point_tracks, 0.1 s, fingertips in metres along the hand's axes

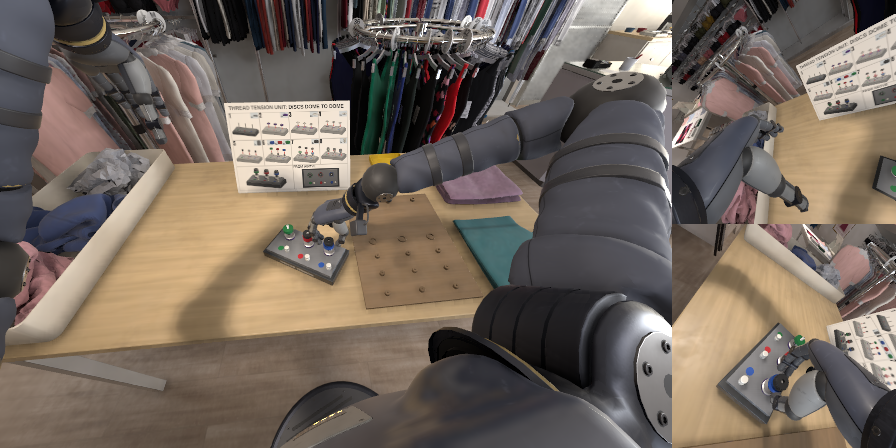R -18 43 578, 1 67 74, -96 -21 20, 33, tips 15 23 124, 23 71 125, 6 71 125, -10 40 66, -21 39 59. L -305 -176 388, 0 67 74, 47 65 -59, 96, tips 15 12 123, 21 -106 124, 4 -106 125, -13 -107 122, -28 -104 102. Base. Camera 545, 0 -67 -74
0: (326.3, 205.5, 0.490)
1: (338.0, 241.8, 0.573)
2: (318.3, 237.2, 0.584)
3 thumb: (0.015, 0.023, 0.124)
4 index: (0.023, 0.071, 0.125)
5 middle: (0.006, 0.071, 0.125)
6 ring: (-0.010, 0.040, 0.066)
7 little: (-0.021, 0.039, 0.059)
10: (106.1, 30.5, 0.299)
11: (158.7, 135.3, 0.353)
12: (158.4, 109.5, 0.422)
13 thumb: (0.015, 0.012, 0.123)
14 index: (0.021, -0.106, 0.124)
15 middle: (0.004, -0.106, 0.125)
16 ring: (-0.013, -0.107, 0.122)
17 little: (-0.028, -0.104, 0.102)
base: (0.000, 0.000, 0.000)

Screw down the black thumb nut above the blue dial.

0: (326.9, 204.8, 0.490)
1: (338.4, 239.4, 0.577)
2: (317.8, 238.2, 0.580)
5 middle: (0.006, 0.070, 0.125)
7 little: (-0.022, 0.039, 0.058)
10: (106.4, 30.2, 0.299)
11: (158.9, 135.0, 0.353)
12: (158.5, 109.3, 0.422)
